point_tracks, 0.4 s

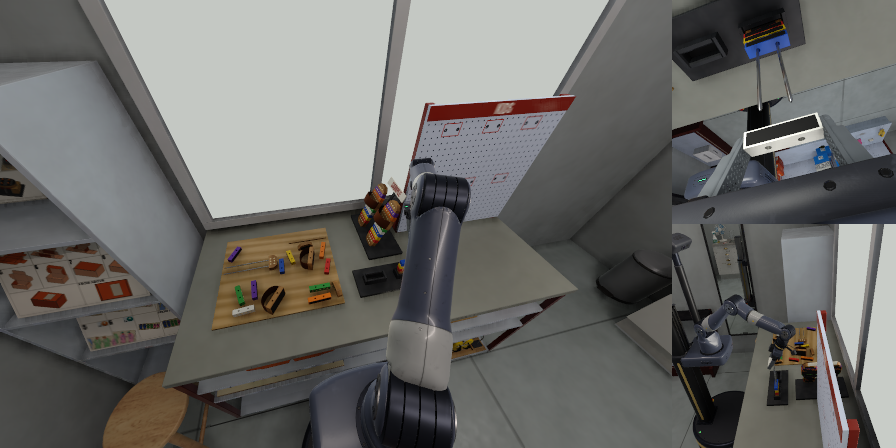R 305 36 792, 10 97 23, 98 -13 15, 77. Base. Head -12 43. Camera 843, 0 -73 -68
0: (420.9, 199.5, 0.764)
1: (408.5, 235.1, 0.784)
2: (433.7, 231.2, 0.799)
base: (0.000, 0.000, 0.000)
head: (-0.205, 0.749)

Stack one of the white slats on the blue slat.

0: (417.8, 198.5, 0.781)
1: (407.4, 233.3, 0.802)
2: (429.3, 229.8, 0.815)
